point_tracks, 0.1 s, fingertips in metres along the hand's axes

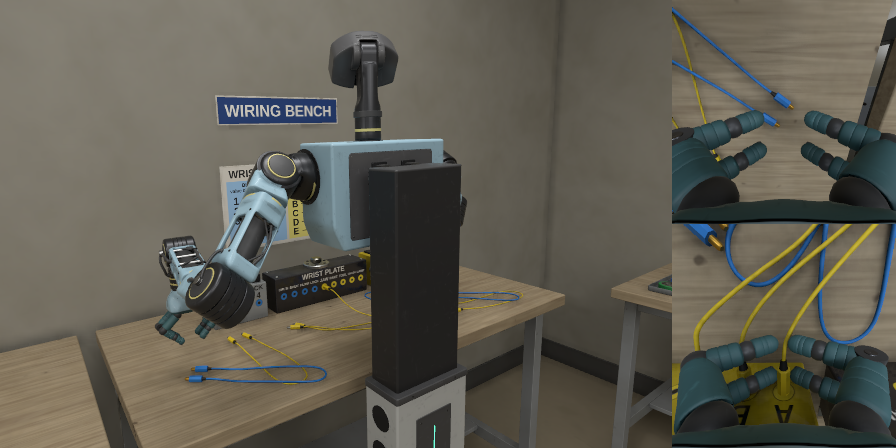R 194 206 1709, 8 99 13, -83 13 -55, 8, tips 19 -12 108, 19 11 108, -19 14 108, -19 -14 109. L -345 281 1082, 8 99 12, -83 13 -55, 34, tips 19 25 110, 19 -25 110, -19 -25 110, -19 25 109. Base. Camera 574, -3 -98 -19
0: (384.6, 246.5, 1.694)
1: (389.4, 277.3, 1.717)
2: (383.8, 278.7, 1.702)
3 thumb: (0.019, -0.012, 0.108)
4 index: (0.019, 0.011, 0.108)
5 middle: (-0.019, 0.014, 0.108)
6 ring: (-0.019, -0.014, 0.109)
10: (183.8, 292.3, 1.067)
11: (178.2, 344.5, 1.067)
12: (201.1, 338.2, 1.097)
13 thumb: (0.019, 0.025, 0.110)
14 index: (0.019, -0.025, 0.110)
15 middle: (-0.019, -0.025, 0.110)
16 ring: (-0.019, 0.025, 0.109)
base: (0.000, 0.000, 0.000)

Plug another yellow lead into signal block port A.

0: (384.5, 246.7, 1.695)
1: (390.1, 277.2, 1.719)
2: (382.9, 279.1, 1.700)
3 thumb: (0.019, -0.015, 0.109)
4 index: (0.019, 0.015, 0.109)
5 middle: (-0.019, 0.015, 0.109)
6 ring: (-0.019, -0.015, 0.109)
10: (183.7, 292.3, 1.068)
11: (178.2, 344.5, 1.068)
12: (201.0, 338.2, 1.097)
16 ring: (-0.019, 0.025, 0.110)
